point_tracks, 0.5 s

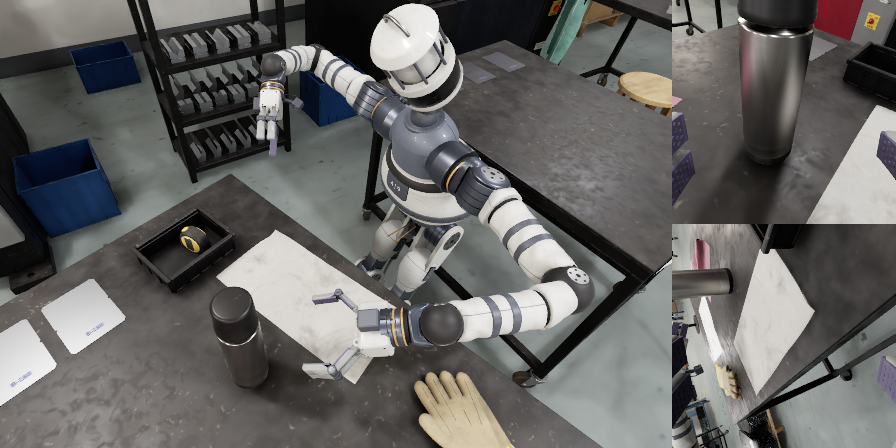R -177 -202 1083, -3 99 -14, -2 14 99, 120. L -46 197 733, -95 15 28, 5 -80 60, 120. Camera 1683, 4 -67 -74
0: (270.7, 104.3, 1.100)
1: (264.4, 138.0, 1.014)
2: (272.1, 155.2, 1.152)
10: (374.7, 327.6, 0.700)
11: (312.8, 297.3, 0.775)
12: (305.9, 372.2, 0.691)

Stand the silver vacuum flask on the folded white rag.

0: (271.2, 101.2, 1.101)
1: (264.2, 135.0, 1.015)
2: (272.0, 152.1, 1.154)
10: (364.0, 329.1, 0.699)
11: (301.6, 301.0, 0.773)
12: (293.6, 374.0, 0.678)
